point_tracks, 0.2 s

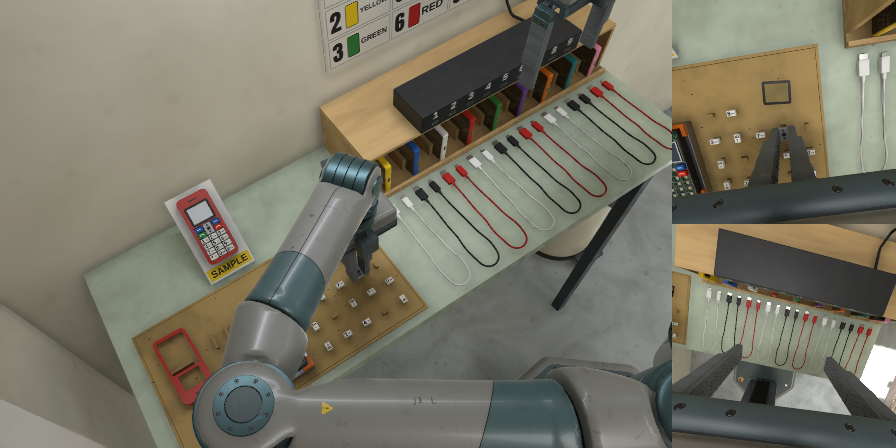R 348 -258 873, 7 53 85, 80 -54 27, 128. L 38 80 978, 7 53 85, 84 -48 23, 13. Base. Camera 904, -7 -53 -85
0: (581.2, -10.4, 0.772)
1: (524.6, 79.8, 0.853)
2: (590.0, 35.9, 0.893)
10: (353.9, 233.6, 0.876)
11: (364.8, 263.9, 0.981)
12: (348.8, 273.5, 0.974)
base: (0.000, 0.000, 0.000)

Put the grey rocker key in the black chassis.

0: (581.4, -10.3, 0.771)
1: (524.7, 79.8, 0.853)
2: (590.2, 35.9, 0.893)
10: (337.9, 238.6, 0.848)
11: (350.2, 269.7, 0.953)
12: (335.1, 278.8, 0.946)
